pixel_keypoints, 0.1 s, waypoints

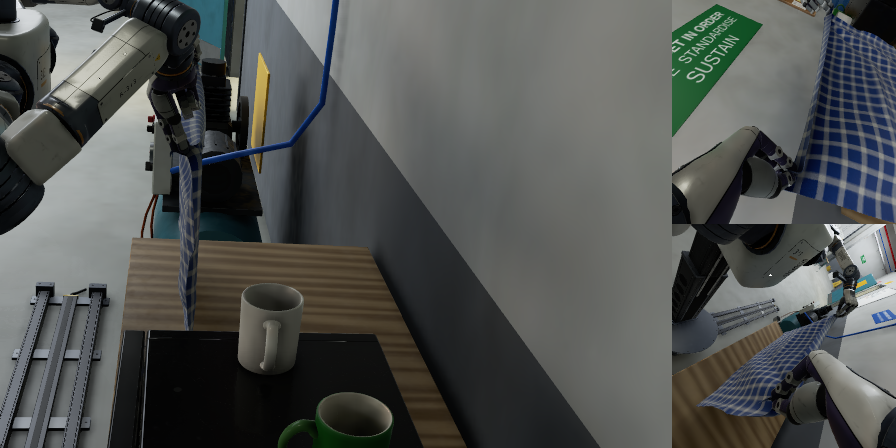R -243 -127 1292, 22 88 42, -42 -30 86, 0, tips 14 36 126, 24 47 124, 7 52 127, -10 43 56, -22 42 51. L -316 -362 1824, 53 73 42, -66 5 75, 0, tips 16 -39 125, 25 -50 126, 4 -46 125, -10 -43 56, -22 -42 51. Base. Camera 860, 12 -92 -38

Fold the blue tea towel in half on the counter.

R320267499346379498341374501t503523491i497492496m499490494r500500500l501499501 L322186500354255500359253500t501480493i495512495m501507496r499500500l500500500 B500500500
